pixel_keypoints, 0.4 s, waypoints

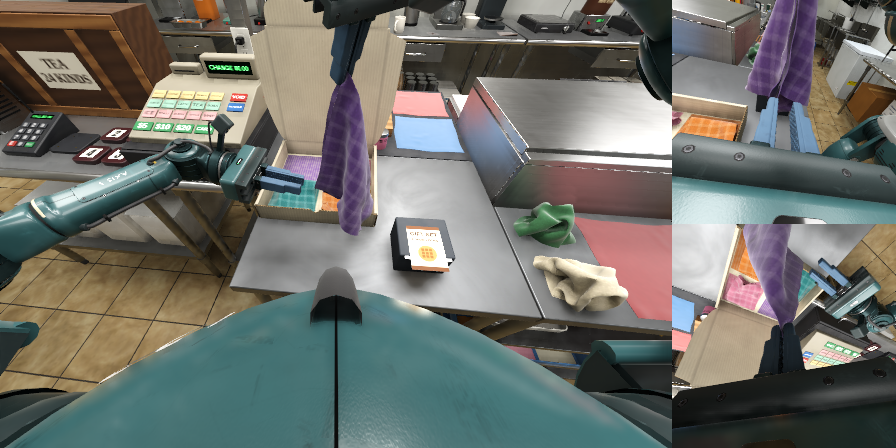R 8 -200 291, -20 29 94, -79 52 -33, 2. L -77 -77 433, 98 21 4, -14 78 -61, 16. Base. Head 0 52. Camera 498, 0 -62 -79

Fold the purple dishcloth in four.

R539103506511267502500272507 L412417531467448513473431511 B500500500 E499500
